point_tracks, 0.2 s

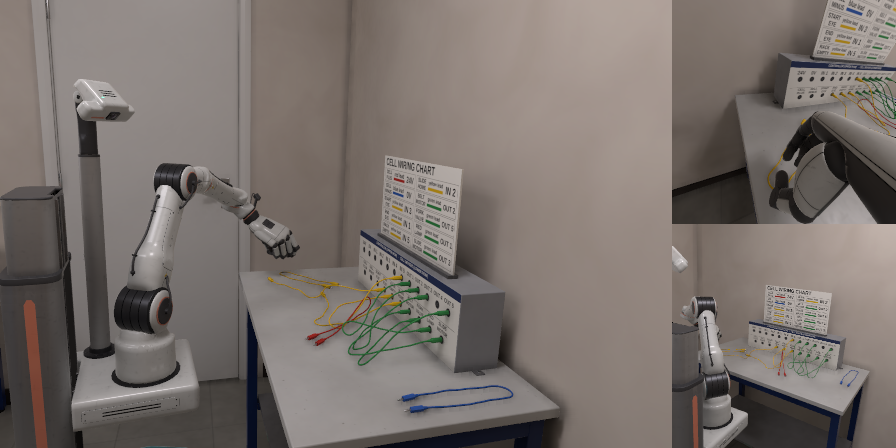R -203 126 1871, 14 82 56, 91 11 -40, 9, tips 25 45 154, 25 88 157, 9 62 105, -14 57 94, -31 55 84. Base. Camera 573, 4 -98 -20
0: (275.9, 230.6, 1.804)
1: (279.2, 255.3, 1.877)
2: (285.6, 256.3, 1.865)
3: (0.025, 0.045, 0.154)
4: (0.025, 0.088, 0.157)
5: (0.009, 0.062, 0.105)
6: (-0.014, 0.057, 0.094)
7: (-0.031, 0.055, 0.084)
base: (0.000, 0.000, 0.000)

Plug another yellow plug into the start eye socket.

0: (278.0, 226.8, 1.789)
1: (282.2, 252.0, 1.861)
2: (288.5, 253.1, 1.847)
4: (0.025, 0.088, 0.156)
7: (-0.030, 0.055, 0.084)
